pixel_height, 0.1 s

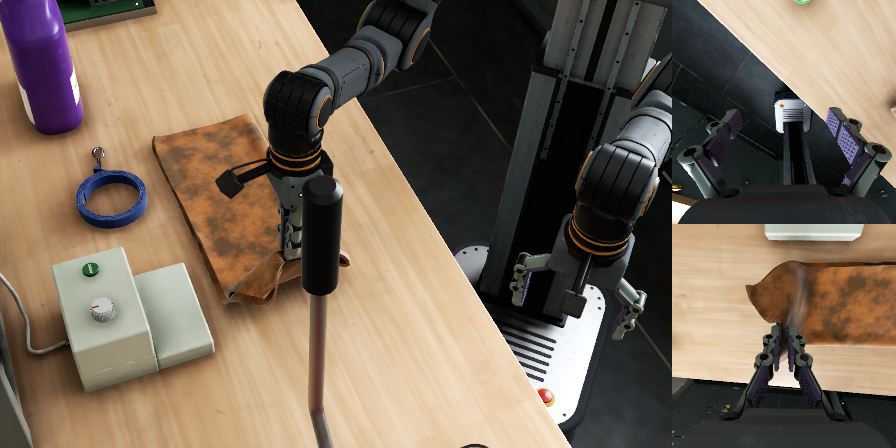R -28 966 806, -3 99 -10, -38 8 92, 7. L 303 899 647, 0 100 0, -92 0 39, 106. Camera 1103, 3 75 66, 100 -3 0

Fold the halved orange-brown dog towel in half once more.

R273196168497499493497 L566315204500500500500
